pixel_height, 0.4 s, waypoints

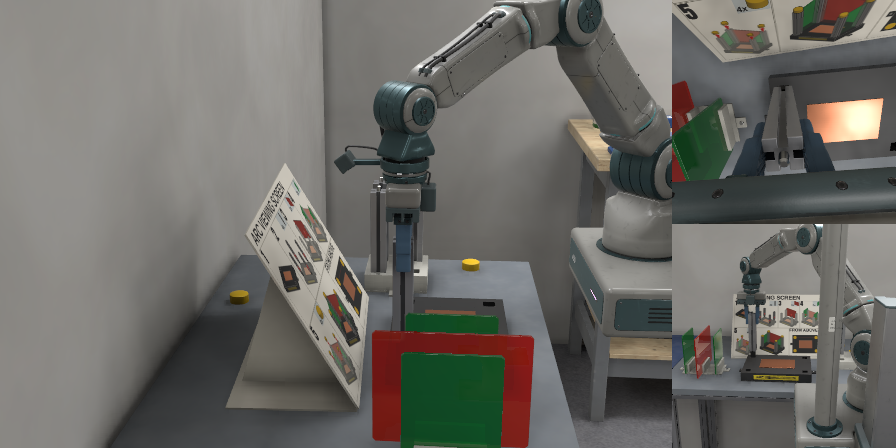R 93 425 1192, 0 100 0, 13 0 99, 30. Base. Camera 619, 0 30 96, 100 2 0

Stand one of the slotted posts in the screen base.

R403264184500500500490 B500500500
